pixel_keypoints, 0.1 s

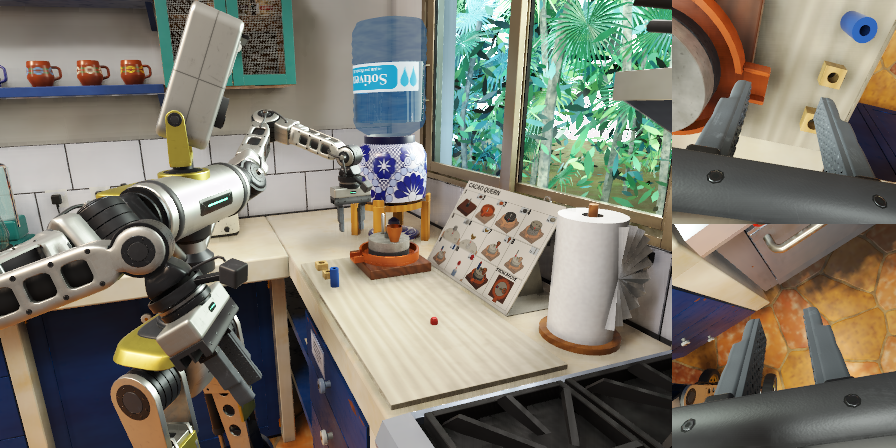R -111 199 556, 53 82 20, -5 26 -96, 31. L 46 6 1325, 4 96 27, -95 12 -28, 50. Base. Camera 531, -4 -96 -27

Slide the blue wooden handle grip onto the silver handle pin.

R354623500 L507453486497514486520510486 B500500500
